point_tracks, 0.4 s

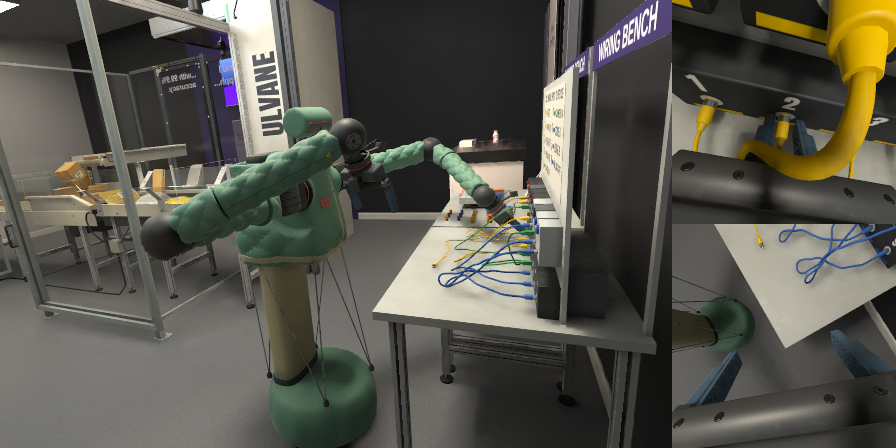R 106 -49 1022, 37 77 52, 74 9 -67, 110. L 767 28 1557, 71 69 -12, -41 27 -87, 23. Base. Camera 1374, -10 -97 -24
0: (359.4, 167.2, 0.960)
1: (355.7, 203.5, 1.065)
2: (394.7, 206.5, 0.978)
10: (499.5, 209.6, 1.571)
11: (522.0, 231.2, 1.538)
12: (521.7, 228.3, 1.576)
base: (0.000, 0.000, 0.000)

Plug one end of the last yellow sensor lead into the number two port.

0: (359.5, 167.2, 0.960)
1: (355.9, 203.5, 1.065)
2: (394.9, 206.6, 0.978)
10: (498.3, 208.4, 1.572)
11: (520.8, 229.9, 1.539)
12: (520.4, 227.0, 1.577)
